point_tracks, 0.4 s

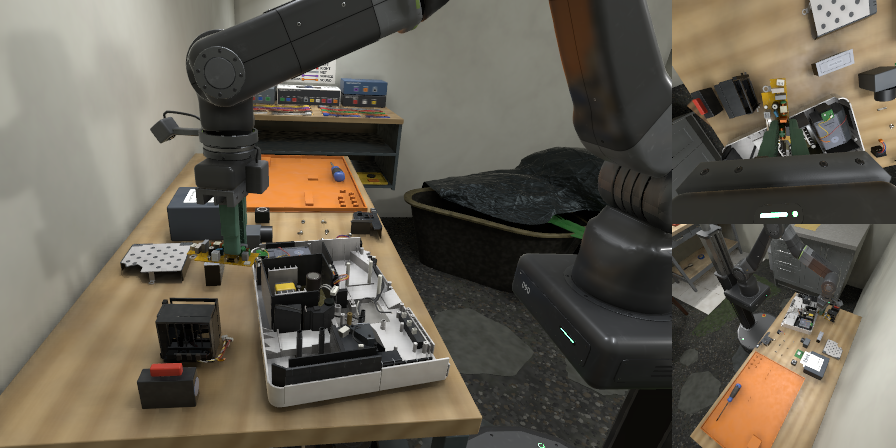R -137 24 553, -5 91 41, 13 -40 91, 15. Camera 379, 5 -91 -41
0: (229.2, 154.1, 0.504)
1: (229.9, 246.0, 0.537)
2: (238.8, 234.9, 0.569)

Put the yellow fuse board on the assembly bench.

0: (194.2, 156.2, 0.522)
1: (200.0, 244.2, 0.558)
2: (205.1, 234.9, 0.584)
